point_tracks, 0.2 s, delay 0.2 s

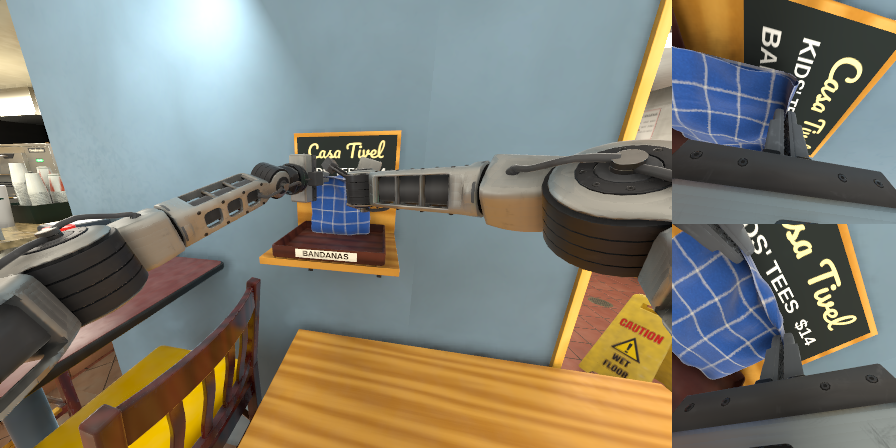R 75 -114 603, 12 -24 96, 28 -92 -26, 3. L -34 -131 629, 47 -21 86, 0 -97 -24, 3. Base. Head 2 15. Camera 609, 0 -97 -26
0: (362.5, 183.8, 0.488)
1: (361.4, 185.0, 0.606)
2: (364.1, 176.6, 0.600)
10: (296.5, 177.9, 0.526)
11: (322.9, 172.0, 0.626)
12: (323.0, 180.5, 0.631)
base: (0.000, 0.000, 0.000)
head: (0.034, 0.261)

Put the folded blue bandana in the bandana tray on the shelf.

0: (362.1, 190.7, 0.475)
1: (360.4, 193.2, 0.595)
2: (363.6, 183.8, 0.590)
10: (293.7, 184.7, 0.510)
11: (320.9, 179.3, 0.612)
12: (320.8, 188.7, 0.617)
head: (0.036, 0.261)
